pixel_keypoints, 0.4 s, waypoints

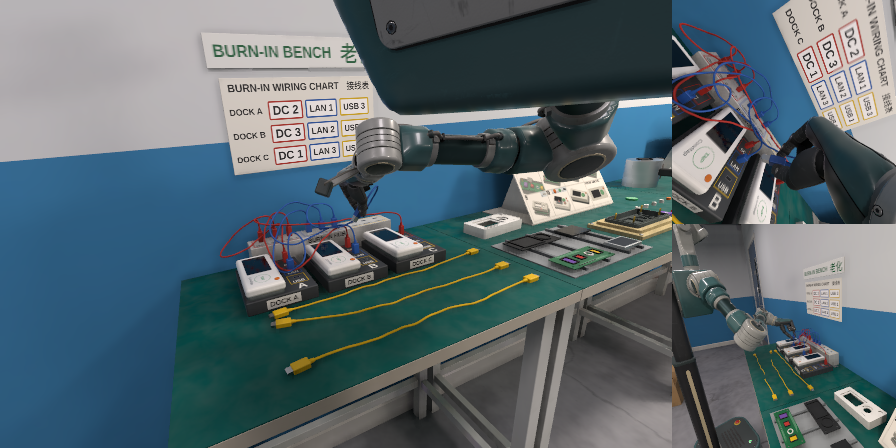R 51 -36 691, 26 66 70, -51 -52 68, 2, tips 16 34 125, 17 56 126, 7 45 63, -10 43 56, -22 42 51. Base. Camera 345, -7 -95 -31

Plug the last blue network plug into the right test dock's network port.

R527423625554466610550463603t502517494i502483493m500500500r500500500l500500500 B500500500
